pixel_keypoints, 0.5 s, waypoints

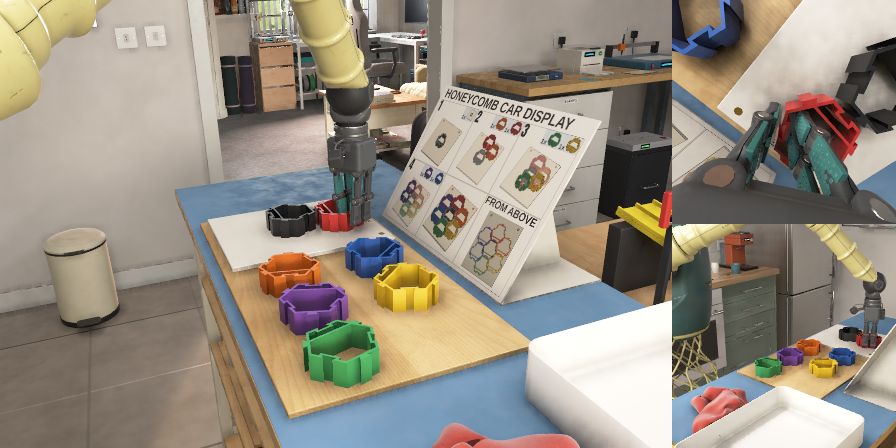R 34 -24 1140, 4 93 36, -74 -21 63, 22. Base. Camera 451, -4 -93 -37

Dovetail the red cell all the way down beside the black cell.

R515391500521481506512478494 B500500500
